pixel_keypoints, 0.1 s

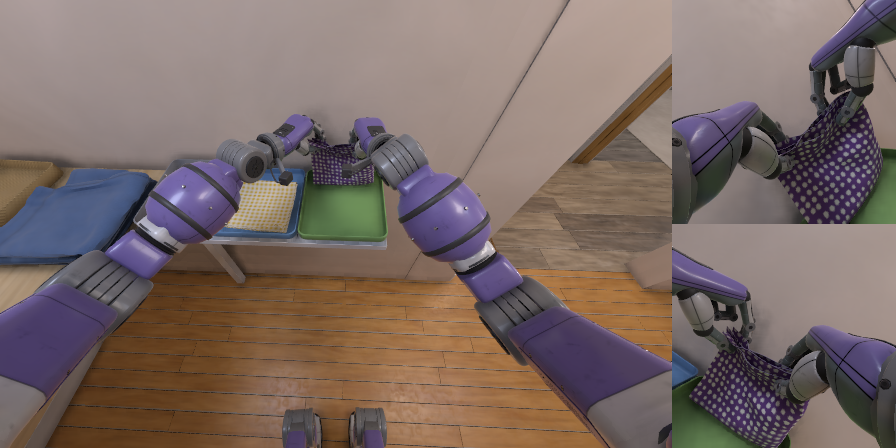R 50 -181 588, -14 11 98, -10 -99 9, 0, tips 17 41 123, 24 57 125, 6 55 125, -10 43 56. L -46 -200 609, 40 4 92, -39 91 14, 0, tips 16 -40 123, 24 -56 125, 7 -55 125, -10 -43 56. Base. Head 0 54. Camera 1316, 0 -58 -81

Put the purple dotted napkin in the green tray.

R533356505t500512495i498492497m499494497r500500500 L455357507481388505483381507t500487495i498508497m499508496r500501500 B500500500
